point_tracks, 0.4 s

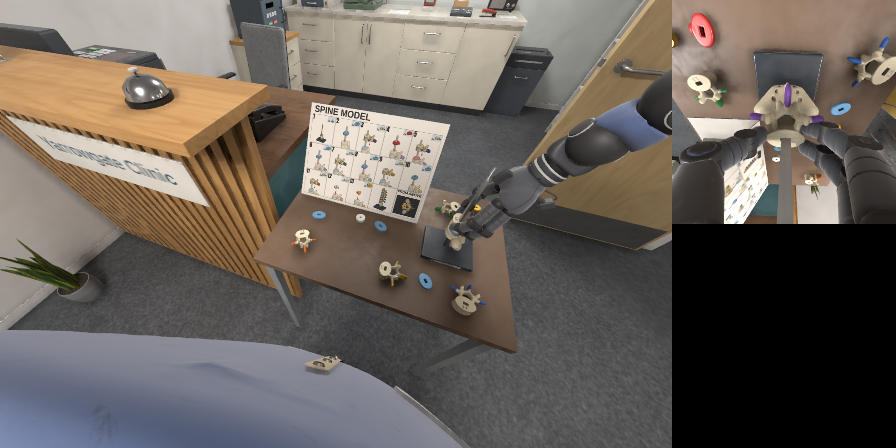R 326 -12 575, -37 46 81, -38 72 -58, 40, tips 0 -32 176, 15 30 178, -15 31 178. Base. Camera 575, -1 -63 -78
0: (508.6, 191.3, 0.478)
1: (462.5, 210.1, 0.592)
2: (461.4, 226.7, 0.557)
3: (0.000, -0.032, 0.176)
4: (0.015, 0.030, 0.178)
5: (-0.015, 0.031, 0.178)
base: (0.000, 0.000, 0.000)

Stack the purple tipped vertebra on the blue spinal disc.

0: (508.2, 191.7, 0.479)
1: (462.3, 209.9, 0.594)
2: (461.1, 227.4, 0.557)
3: (0.000, -0.034, 0.176)
4: (0.015, 0.032, 0.178)
5: (-0.015, 0.033, 0.178)
